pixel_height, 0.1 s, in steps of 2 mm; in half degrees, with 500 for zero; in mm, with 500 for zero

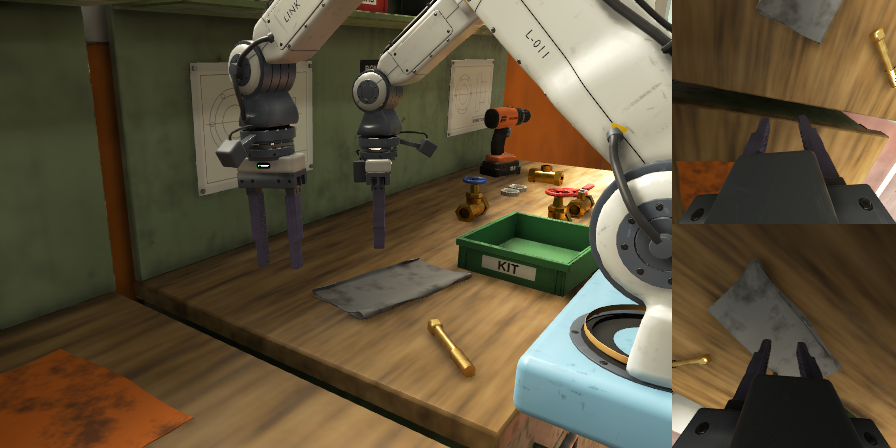R 76 300 894, 4 100 -6, 10 5 99, 34. L -74 261 691, 7 100 -4, 93 -8 -35, 38. Camera 1237, 0 29 96, 100 -1 0

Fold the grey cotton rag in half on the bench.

R361246466505540501500 L266259495501475504503
